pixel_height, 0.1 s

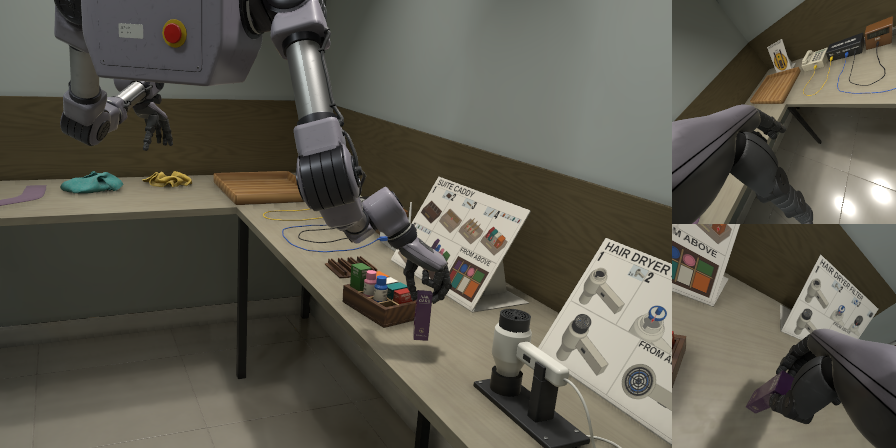R 224 533 1334, 0 100 -1, 100 0 -1, 26, tips 15 26 124, 22 67 125, 5 66 125, -12 41 58, -27 39 54. L -525 341 1970, 0 100 0, -31 0 -95, 96, tips 15 12 123, 26 -105 124, 5 -106 125, -16 -106 122, -40 -102 103. Base. Camera 668, 1 28 96, 100 -5 0

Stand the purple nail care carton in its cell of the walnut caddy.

R424290146500500500485t504533487i499482494m500483492r500501499l500501499 L156143327
